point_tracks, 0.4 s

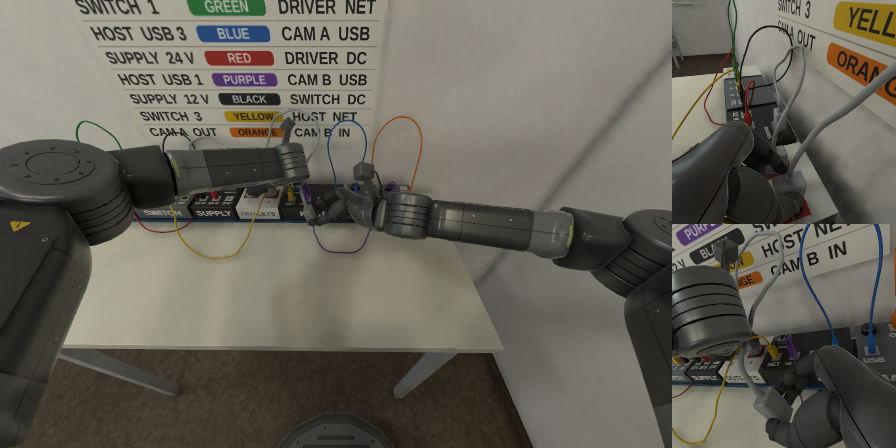R -50 -19 514, -84 38 39, 4 -68 74, 19, tips 15 28 124, 23 63 126, 6 62 125, -10 43 56, -22 41 51. L -200 -119 652, -1 12 99, 100 6 1, 8, tips 17 -29 124, 16 -60 126, 7 -45 63, -10 -43 56, -22 -42 51. Base. Head 0 35. Camera 466, 0 -71 -70
0: (359.4, 192.1, 0.467)
1: (312.4, 220.6, 0.500)
2: (314.3, 209.4, 0.529)
3: (0.015, 0.028, 0.124)
4: (0.023, 0.063, 0.126)
5: (0.006, 0.062, 0.125)
6: (-0.010, 0.043, 0.056)
7: (-0.022, 0.041, 0.051)
10: (251.9, 166.8, 0.533)
11: (271.3, 182.4, 0.652)
12: (261.6, 181.8, 0.652)
13: (0.017, -0.029, 0.124)
14: (0.016, -0.060, 0.126)
15: (0.007, -0.045, 0.063)
16: (-0.010, -0.043, 0.056)
17: (-0.022, -0.042, 0.051)
base: (0.000, 0.000, 0.000)
head: (0.002, 0.611)

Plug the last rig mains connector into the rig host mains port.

0: (359.1, 192.1, 0.467)
1: (312.5, 218.3, 0.505)
2: (313.6, 211.5, 0.523)
3: (0.016, 0.049, 0.117)
4: (0.022, 0.051, 0.122)
5: (0.006, 0.053, 0.121)
6: (-0.010, 0.042, 0.056)
7: (-0.021, 0.041, 0.051)
10: (253.0, 168.8, 0.538)
11: (270.7, 184.0, 0.657)
12: (263.8, 183.6, 0.657)
13: (0.017, -0.052, 0.116)
14: (0.020, -0.036, 0.116)
17: (-0.021, -0.042, 0.052)
